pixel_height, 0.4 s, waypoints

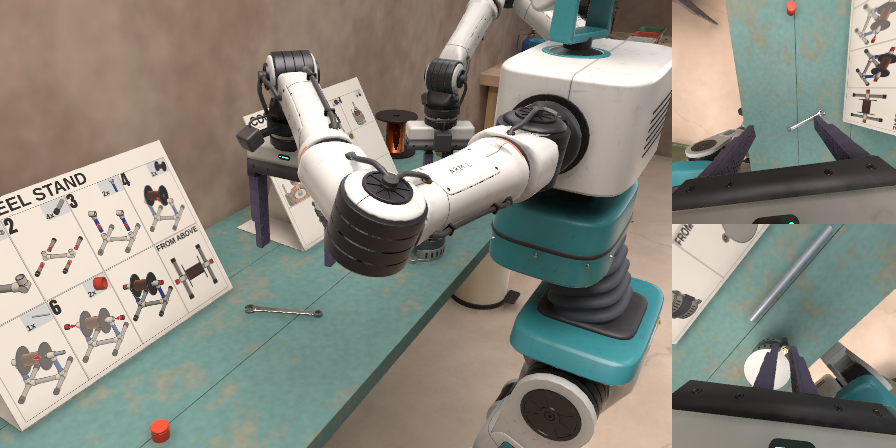R 208 523 1139, 0 100 0, 100 0 3, 20. L -58 440 788, 0 100 0, -88 0 47, 108. Base. Camera 618, 0 45 89, 100 0 0

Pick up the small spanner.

R436189115500500500500 L293251163500519500460 B500500500
